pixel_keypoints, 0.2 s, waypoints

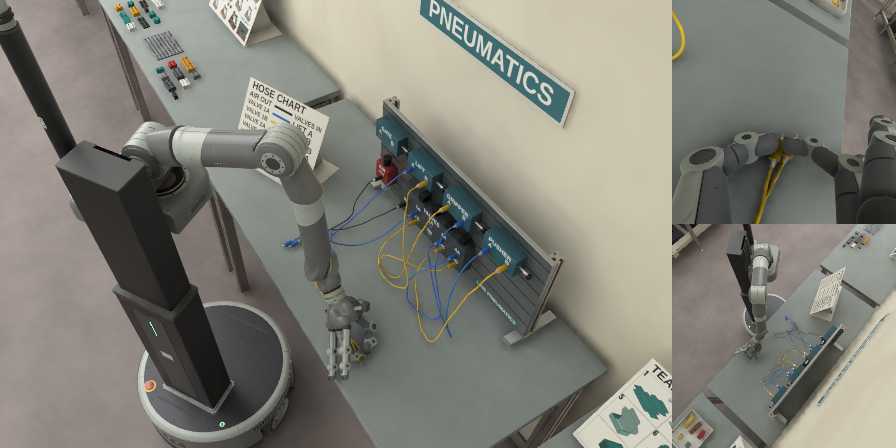R 78 363 1653, 43 90 10, -64 38 -66, 4, tips 0 -20 160, 30 114 166, 0 8 157, -30 109 169. Base. Camera 1515, -2 -64 -76

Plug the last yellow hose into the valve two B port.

R508633495528687493525692496t500523483i500494504m500472481r500500500 B500500500
